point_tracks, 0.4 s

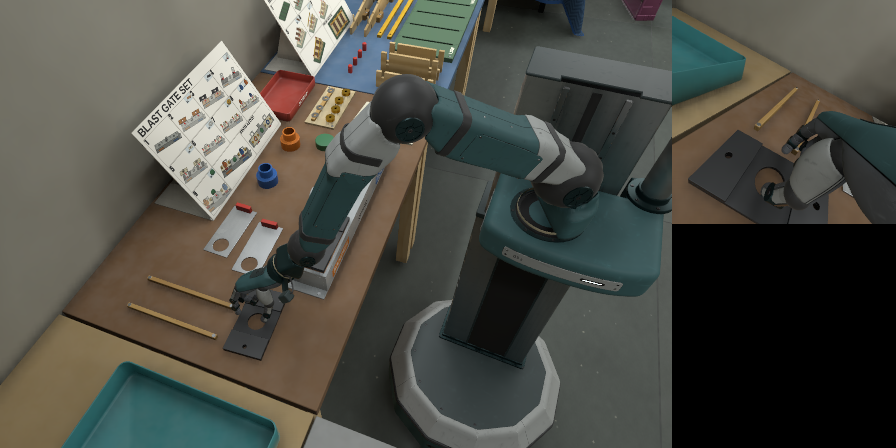R -182 200 1067, -6 83 55, -95 -21 22, 27, tips 16 23 125, 16 86 126, 6 43 74. Base. Camera 1801, -4 -63 -78
0: (251.0, 271.2, 1.001)
1: (262.6, 315.7, 1.062)
2: (243.4, 310.3, 1.072)
3: (0.016, 0.023, 0.125)
4: (0.016, 0.086, 0.126)
5: (0.006, 0.043, 0.074)
base: (0.000, 0.000, 0.000)

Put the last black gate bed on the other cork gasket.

0: (251.1, 271.2, 1.001)
1: (261.0, 315.2, 1.063)
2: (245.1, 310.8, 1.071)
3: (0.015, 0.027, 0.125)
4: (0.015, 0.078, 0.126)
